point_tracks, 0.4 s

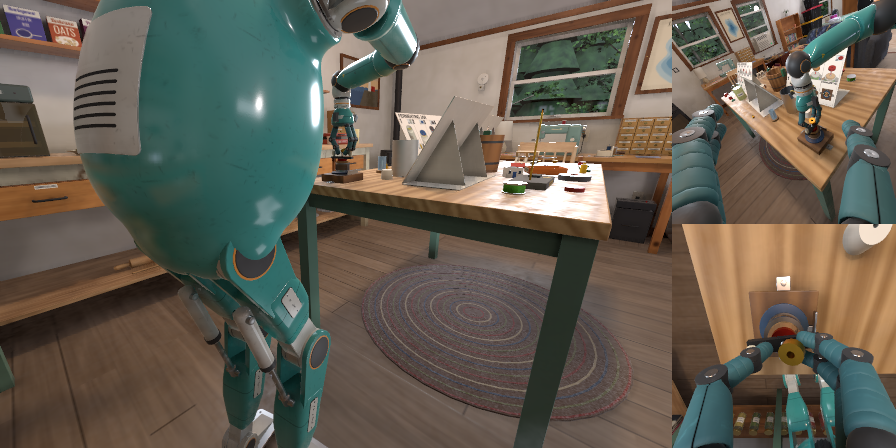R 25 -273 1046, 2 95 30, 77 18 -61, 25, tips 0 -21 145, 12 22 146, -12 21 146. L -229 -511 980, 95 17 25, 10 61 -79, 126, tips 0 75 145, 12 -74 147, -12 -74 147. Base. Camera 936, -2 -96 -29
0: (341.2, 115.6, 1.010)
1: (336.9, 149.8, 1.060)
2: (346.5, 150.0, 1.032)
3: (0.000, -0.021, 0.145)
4: (0.012, 0.022, 0.146)
5: (-0.012, 0.021, 0.146)
10: (233.7, 66.4, 0.950)
11: (267.6, 81.3, 0.923)
12: (271.1, 73.1, 1.038)
13: (0.000, 0.075, 0.145)
14: (0.012, -0.074, 0.147)
15: (-0.012, -0.074, 0.147)
base: (0.000, 0.000, 0.000)

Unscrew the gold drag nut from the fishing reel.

0: (341.2, 116.6, 1.010)
1: (341.3, 150.4, 1.081)
2: (341.9, 151.4, 1.011)
3: (0.000, -0.038, 0.147)
4: (0.012, 0.034, 0.148)
5: (-0.012, 0.032, 0.148)
10: (233.7, 66.4, 0.950)
11: (267.6, 81.2, 0.923)
12: (271.1, 73.0, 1.038)
